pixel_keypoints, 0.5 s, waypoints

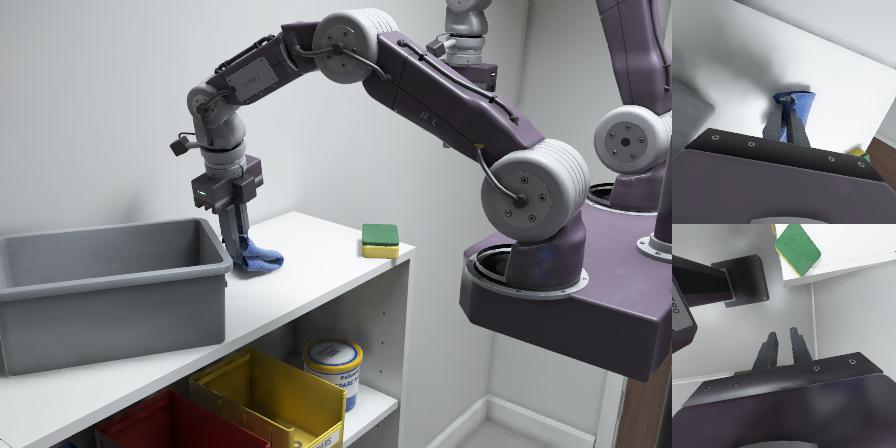R 222 -150 1363, -3 94 34, -82 -21 53, 22. L -163 35 1232, 5 84 55, 59 -46 66, 11. Camera 499, 3 -94 -34

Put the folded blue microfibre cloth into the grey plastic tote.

R626279499630380500610374500 L388313444402414447389423450
